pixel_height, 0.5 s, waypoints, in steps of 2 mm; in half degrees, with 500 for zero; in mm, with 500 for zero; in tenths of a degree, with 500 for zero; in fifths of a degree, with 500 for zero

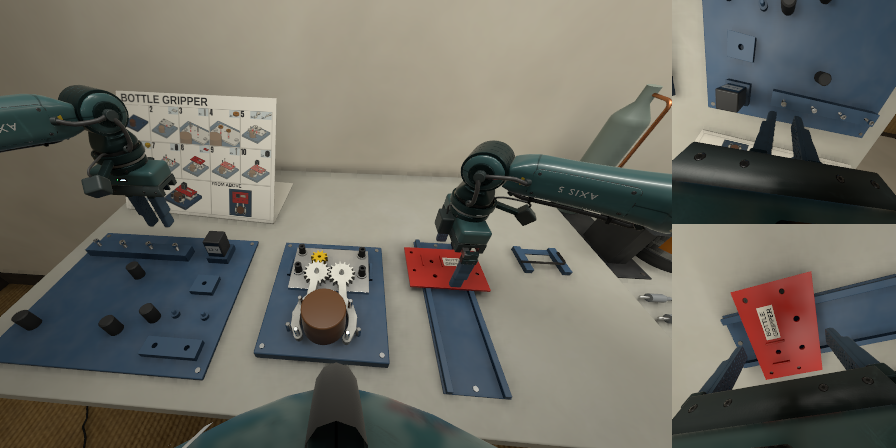R 230 409 354, 0 100 0, -8 0 -100, 110. L -349 342 393, 0 100 0, -100 0 8, 22. Base. Head 0 42. Camera 1279, 0 67 74, 100 0 0

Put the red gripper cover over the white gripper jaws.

R444264422500500501500 L159218469500500500500 B500500500 E499500
